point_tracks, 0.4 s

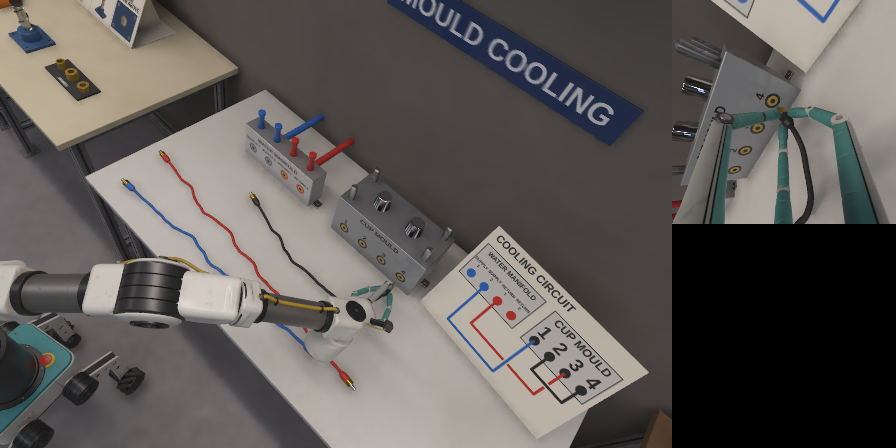R 132 175 1114, 51 -21 83, -47 74 47, 15, tips 0 -12 199, 13 6 199, -13 6 199. Base. Camera 1030, 18 -56 -81
0: (364.7, 306.8, 1.014)
1: (389.1, 285.4, 1.106)
2: (382.0, 294.2, 1.123)
3: (0.000, -0.012, 0.199)
4: (0.013, 0.006, 0.199)
5: (-0.013, 0.006, 0.199)
base: (0.000, 0.000, 0.000)

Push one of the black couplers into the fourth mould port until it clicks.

0: (367.8, 303.9, 1.015)
1: (389.3, 285.5, 1.112)
2: (385.2, 290.7, 1.121)
3: (0.000, -0.011, 0.198)
4: (0.005, 0.004, 0.197)
5: (-0.004, 0.004, 0.196)
